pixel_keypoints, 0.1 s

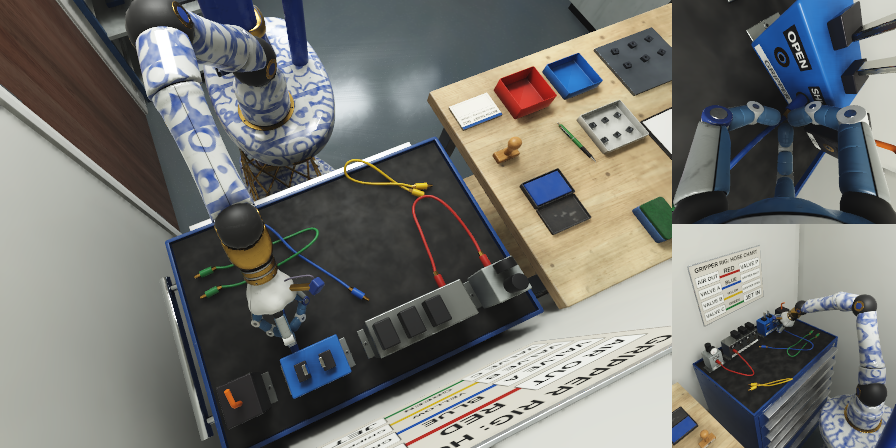R -87 211 707, 26 83 49, -64 53 -56, 10, tips 0 -13 132, 12 7 130, -9 8 132. Base. Camera 786, -1 -35 -94

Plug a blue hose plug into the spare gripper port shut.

R430584503460642509443667496t500491501i506503502m491503500 B500500500
